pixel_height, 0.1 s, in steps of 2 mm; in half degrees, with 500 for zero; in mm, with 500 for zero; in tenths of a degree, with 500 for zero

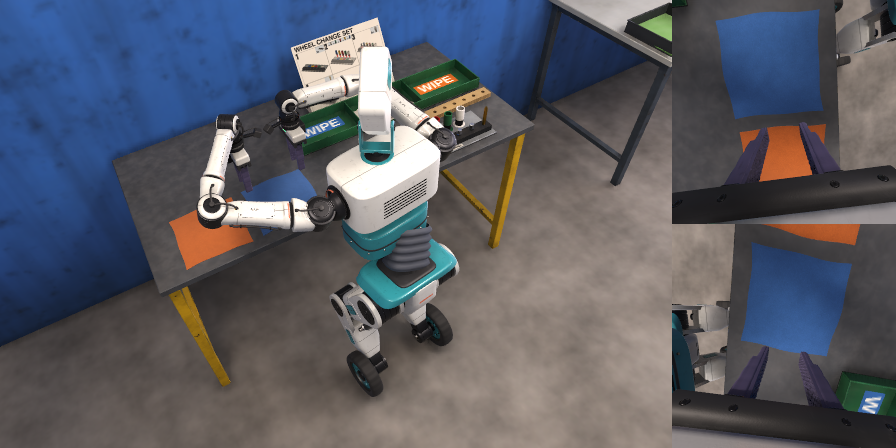R -245 1277 1409, 0 100 0, -48 0 88, 50. L -424 1276 1312, 0 100 -1, 49 -1 -87, 51. Base. Camera 2264, -6 76 65, 100 8 0

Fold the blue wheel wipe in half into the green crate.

R297160493500500500500 L244182494500500500500 B502500484
